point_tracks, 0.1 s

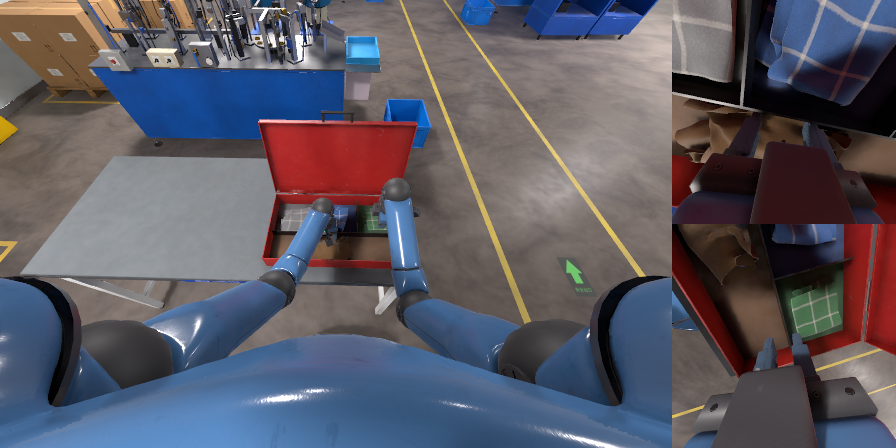R 170 -9 841, 0 37 93, 8 -92 37, 25. L -41 59 960, 1 50 87, 100 -3 0, 59. Base. Head 0 58. Camera 1671, 0 -53 -85
0: (387.3, 206.3, 0.729)
1: (380.3, 226.1, 0.832)
2: (380.3, 215.0, 0.849)
10: (323.8, 222.7, 0.856)
11: (334.5, 236.5, 0.960)
12: (316.2, 237.1, 0.960)
base: (0.000, 0.000, 0.000)
head: (-0.001, 1.013)

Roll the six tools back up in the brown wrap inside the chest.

10: (324.0, 223.5, 0.858)
11: (334.5, 237.2, 0.963)
12: (316.2, 237.7, 0.962)
